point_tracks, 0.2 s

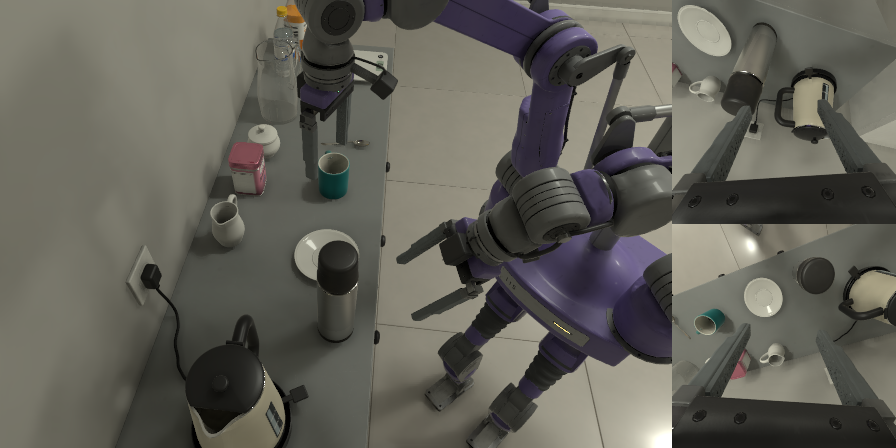R -13 -109 754, -2 62 78, -50 67 -55, 80. L 115 92 728, -57 48 67, 19 87 -46, 80. Camera 936, 2 -63 -78
0: (326.8, 87.5, 0.660)
1: (342.3, 134.3, 0.781)
2: (309.3, 172.3, 0.727)
10: (472.4, 249.5, 0.647)
11: (420.8, 316.4, 0.705)
12: (403.5, 254.6, 0.751)

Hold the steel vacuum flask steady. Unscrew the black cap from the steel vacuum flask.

0: (328.0, 100.0, 0.659)
1: (347.7, 146.9, 0.777)
2: (306.0, 181.3, 0.729)
10: (469.7, 259.8, 0.668)
11: (412.9, 320.1, 0.725)
12: (401.2, 258.7, 0.770)
